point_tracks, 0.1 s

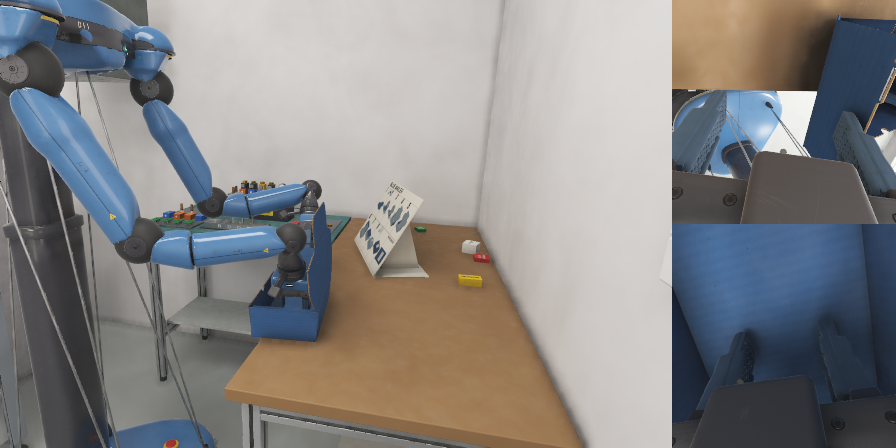R -109 230 1046, -1 88 48, 99 9 -14, 56. L -87 97 1288, -1 94 -35, -9 -35 -93, 92. Base. Camera 507, 3 -97 -25
0: (291.2, 274.1, 0.989)
1: (278.7, 310.3, 1.051)
2: (307.2, 313.9, 1.041)
10: (308.8, 218.4, 1.330)
11: (304.9, 248.5, 1.235)
12: (310.1, 258.4, 1.340)
base: (0.000, 0.000, 0.000)

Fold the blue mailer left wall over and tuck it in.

0: (292.5, 276.4, 0.989)
1: (278.5, 311.8, 1.052)
2: (307.2, 316.3, 1.042)
10: (308.5, 219.6, 1.316)
11: (304.4, 250.0, 1.222)
12: (309.8, 259.9, 1.327)
